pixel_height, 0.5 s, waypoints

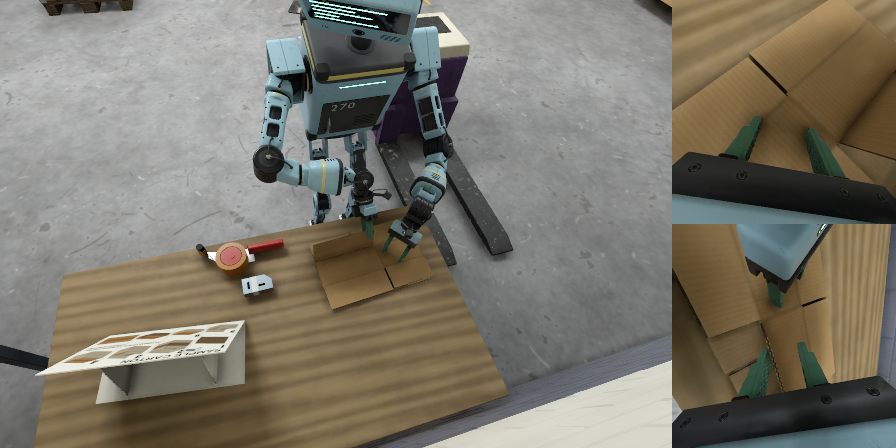R 171 1017 609, 18 83 -53, 26 -56 -78, 37. L 272 1088 559, -35 81 -47, -80 0 59, 59. Base. Camera 1115, 5 84 53, 100 -5 0

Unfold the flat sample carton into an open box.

R360220098499500500499 L391253022502501499501 B500500500
